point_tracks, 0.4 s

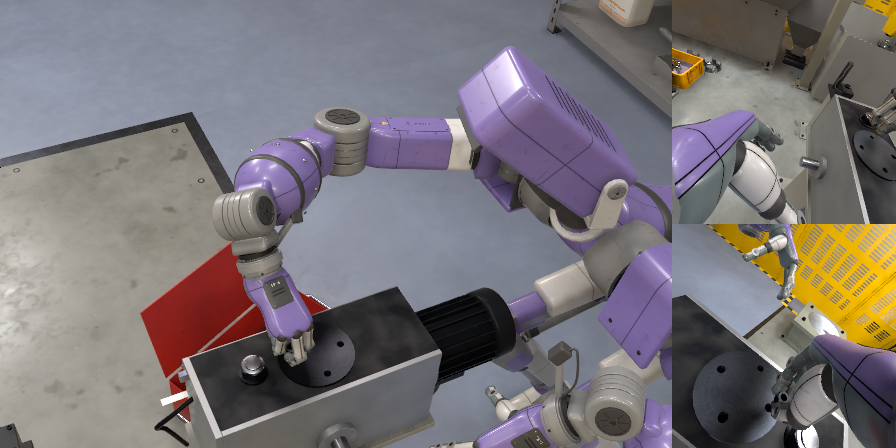R -68 183 1262, -5 70 71, 53 62 -58, 7, tips 15 36 124, 24 58 125, 6 58 125, -10 43 56. L 178 275 1168, -41 0 91, 69 -66 31, 96, tips 15 12 123, 21 -106 124, 4 -106 125, -13 -107 122. Camera 1690, 4 -70 -71
0: (290.1, 294.2, 1.176)
1: (284.7, 339.4, 1.270)
2: (293.9, 352.4, 1.254)
3: (0.015, 0.036, 0.124)
4: (0.024, 0.058, 0.125)
5: (0.006, 0.058, 0.125)
6: (-0.010, 0.043, 0.056)
10: (517.1, 442.8, 1.059)
11: (491.0, 392.0, 1.186)
12: (436.9, 453.3, 1.150)
13: (0.015, 0.012, 0.123)
14: (0.021, -0.106, 0.124)
15: (0.004, -0.106, 0.125)
16: (-0.013, -0.107, 0.122)

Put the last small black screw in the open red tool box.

0: (290.9, 281.6, 1.160)
1: (285.8, 330.5, 1.251)
2: (292.3, 340.1, 1.239)
3: (0.017, 0.048, 0.120)
4: (0.023, 0.052, 0.123)
5: (0.006, 0.052, 0.122)
10: (517.1, 442.7, 1.059)
11: (490.9, 392.0, 1.186)
12: (436.9, 453.2, 1.150)
